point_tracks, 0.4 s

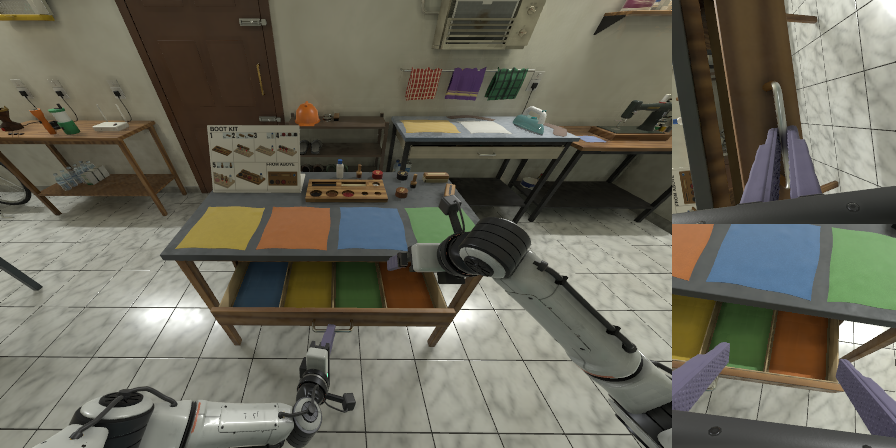R 201 99 537, 0 27 96, 100 0 0, 128. L -15 329 688, 20 -24 95, 0 97 24, 10. Base. Head 0 40. Camera 1378, 0 -77 -64
0: (441.9, 258.6, 0.421)
1: (387.9, 264.2, 0.536)
2: (449.7, 264.3, 0.537)
10: (320.0, 362.5, 0.574)
11: (330.1, 334.2, 0.692)
12: (330.1, 326.0, 0.685)
base: (0.000, 0.000, 0.000)
head: (0.001, 0.699)

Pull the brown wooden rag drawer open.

0: (442.0, 258.6, 0.420)
1: (387.9, 264.3, 0.536)
2: (449.8, 264.4, 0.536)
10: (320.1, 363.3, 0.571)
11: (330.2, 333.2, 0.687)
12: (330.2, 327.6, 0.682)
base: (-0.031, 0.000, 0.000)
head: (-0.001, 0.699)
